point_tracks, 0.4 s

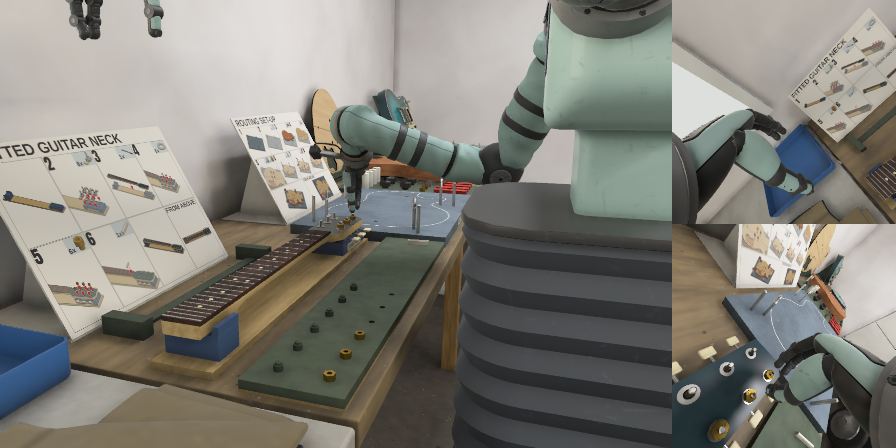R 37 -40 1210, 0 97 24, 15 -24 96, 22, tips 12 22 104, 20 57 105, 6 57 105. L -227 -208 598, 0 97 24, 94 8 -32, 70, tips 12 2 105, 18 -80 105, 3 -81 105. Base. Camera 329, 0 -97 -24
0: (352.5, 148.3, 1.181)
1: (350.9, 206.5, 1.189)
2: (353.2, 202.5, 1.230)
3: (0.012, 0.022, 0.104)
4: (0.020, 0.057, 0.105)
5: (0.006, 0.057, 0.105)
10: (110.1, -99.1, 0.570)
11: (156.3, 25.0, 0.584)
12: (86.8, 27.5, 0.613)
13: (0.012, 0.002, 0.105)
14: (0.018, -0.080, 0.105)
15: (0.003, -0.081, 0.105)
base: (0.000, 0.000, 0.000)

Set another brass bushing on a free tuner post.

0: (352.9, 149.3, 1.126)
1: (354.3, 210.3, 1.133)
2: (351.0, 206.0, 1.174)
5: (0.005, 0.057, 0.105)
10: (110.3, -99.3, 0.570)
11: (156.4, 24.9, 0.584)
12: (86.9, 27.4, 0.613)
14: (0.017, -0.080, 0.105)
